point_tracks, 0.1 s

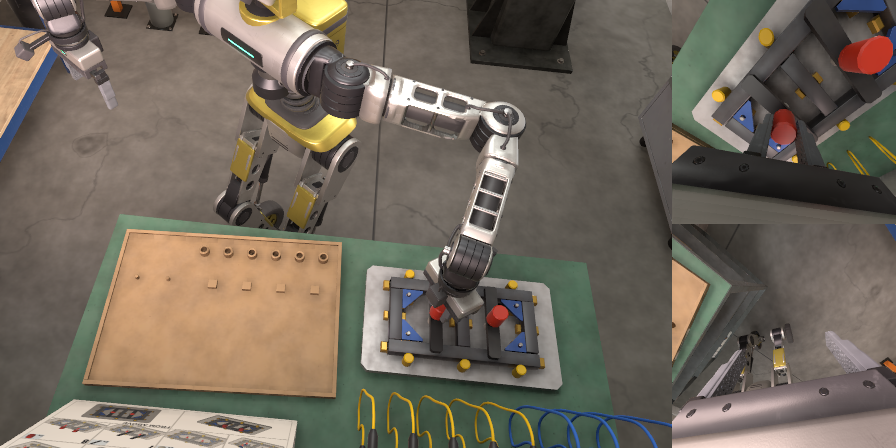R -506 -285 1082, -6 52 85, -75 -59 31, 110. L 204 164 1014, -5 52 85, 46 77 -44, 30. Base. Camera 1032, 6 -52 -85
0: (71.0, 39.4, 0.980)
1: (112.0, 102.6, 1.062)
2: (74.3, 71.0, 1.102)
10: (454.8, 280.8, 0.912)
11: (446.7, 317.8, 1.003)
12: (432.5, 296.1, 1.025)
base: (0.000, 0.000, 0.000)

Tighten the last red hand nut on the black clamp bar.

0: (71.0, 39.5, 0.980)
1: (112.0, 102.7, 1.062)
2: (74.3, 71.0, 1.102)
10: (454.8, 280.7, 0.912)
11: (441.9, 311.7, 1.009)
12: (437.2, 301.9, 1.019)
